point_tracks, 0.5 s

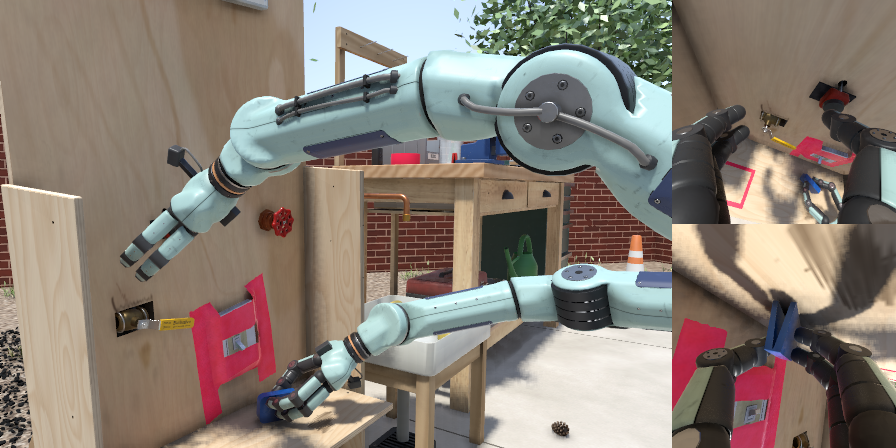R -116 357 1041, -83 55 6, 16 34 -93, 18, tips 0 -19 175, 15 22 178, -15 20 178. L -272 30 796, -68 50 54, 30 -48 83, 100, tips 0 62 177, 15 -60 178, -15 -60 178. Camera 477, 1 -100 -7
0: (326.9, 365.6, 1.034)
1: (277.8, 391.1, 1.058)
2: (278.9, 403.3, 1.023)
3: (0.000, -0.019, 0.175)
4: (0.015, 0.022, 0.178)
5: (-0.015, 0.020, 0.178)
10: (202.8, 201.8, 0.732)
11: (182.7, 223.7, 0.846)
12: (138.2, 262.8, 0.747)
13: (0.000, 0.062, 0.177)
14: (0.015, -0.060, 0.178)
15: (-0.015, -0.060, 0.178)

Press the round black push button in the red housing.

0: (326.9, 365.8, 1.034)
1: (278.1, 393.6, 1.051)
2: (278.8, 401.1, 1.030)
3: (0.000, -0.011, 0.173)
4: (0.015, 0.012, 0.175)
5: (-0.015, 0.013, 0.175)
10: (197.1, 202.1, 0.740)
11: (178.1, 223.7, 0.854)
12: (133.2, 262.5, 0.755)
